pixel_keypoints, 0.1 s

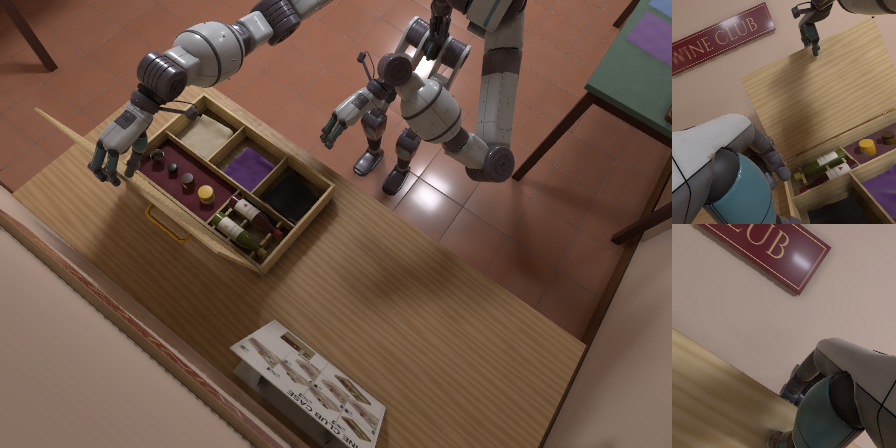R -510 -118 1038, -35 69 63, -49 44 -75, 23, tips 22 36 153, 29 78 154, 6 82 154. L -7 -263 1295, -40 49 77, 54 -56 63, 45, tips 22 -25 153, 30 -91 155, 6 -91 154. Base. Camera 2197, 8 -40 -91

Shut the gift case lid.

R288363500293421497279429503t500498500i500503500m500499500 L514324500503358502490374498t500500500i500500500m500500500 B500500500
